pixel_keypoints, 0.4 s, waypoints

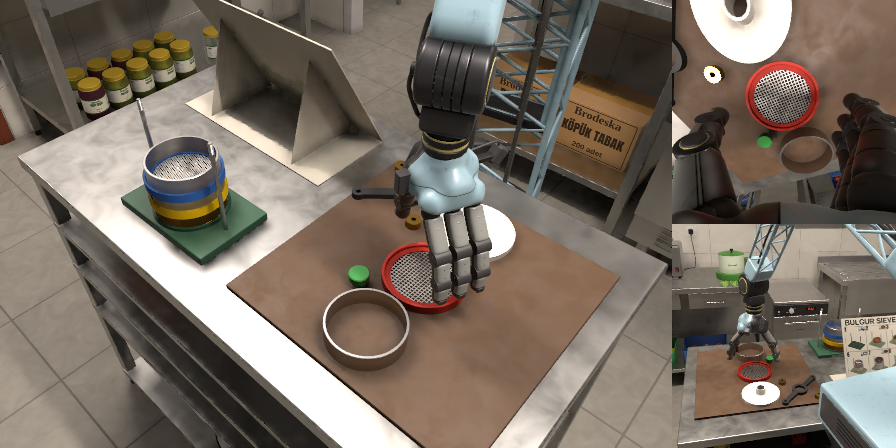R 139 29 866, 1 73 69, 37 64 -68, 151, tips 0 -88 176, 30 86 178, 0 86 178, -30 86 178. Base. Camera 718, -1 -72 -69

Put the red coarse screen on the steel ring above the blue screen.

R596483555563513548616630551t500500500i500500500m500500500r500500500
